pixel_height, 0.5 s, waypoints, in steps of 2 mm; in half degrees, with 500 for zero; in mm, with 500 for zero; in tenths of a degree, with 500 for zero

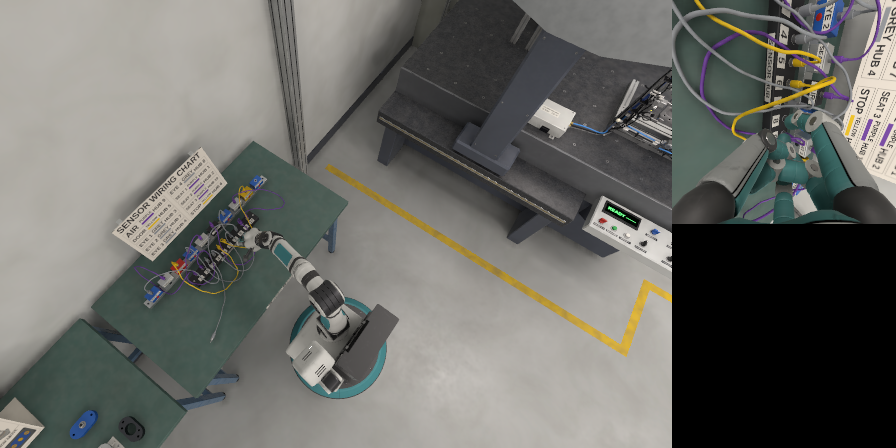R -392 1566 578, -67 69 27, -4 -40 92, 25, tips 0 23 109, 14 -4 147, -16 -18 82, -8 11 146, -23 -7 146. Base. Camera 2529, 3 92 39, 100 -3 0

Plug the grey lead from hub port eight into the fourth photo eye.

R233262485436518508502t500505491i500500500m503501511r500501500l500500500 B500500500
